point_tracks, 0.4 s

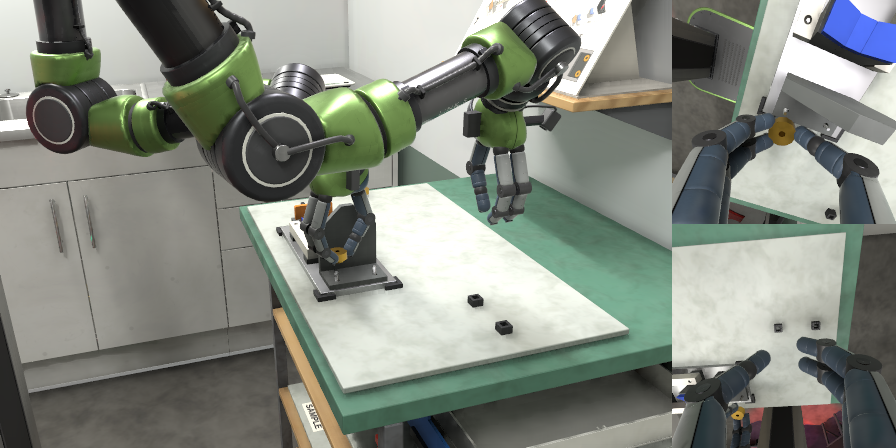R 210 -23 908, 3 93 37, 31 35 -89, 27, tips 0 -23 145, 12 21 146, -12 22 146. L 4 37 994, 0 94 34, 85 -18 50, 18, tips 0 18 145, 12 -18 146, -12 -17 146. Base. Camera 487, -3 -93 -37
0: (496.8, 117.7, 0.863)
1: (482.9, 200.2, 0.929)
2: (500.9, 211.6, 0.887)
3: (0.000, -0.023, 0.145)
4: (0.012, 0.021, 0.146)
5: (-0.012, 0.022, 0.146)
10: (338.4, 169.2, 0.952)
11: (348.7, 245.5, 1.003)
12: (326.9, 250.7, 0.984)
13: (0.000, 0.018, 0.145)
14: (0.012, -0.018, 0.146)
15: (-0.012, -0.017, 0.146)
base: (0.000, 0.000, 0.000)

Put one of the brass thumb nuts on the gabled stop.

0: (496.9, 117.7, 0.864)
1: (483.0, 200.3, 0.929)
2: (501.0, 211.6, 0.888)
5: (-0.012, 0.021, 0.146)
10: (338.3, 176.0, 0.957)
11: (344.2, 252.6, 1.004)
12: (330.9, 255.7, 0.993)
13: (0.000, 0.005, 0.140)
14: (0.012, -0.007, 0.143)
15: (-0.012, -0.005, 0.142)
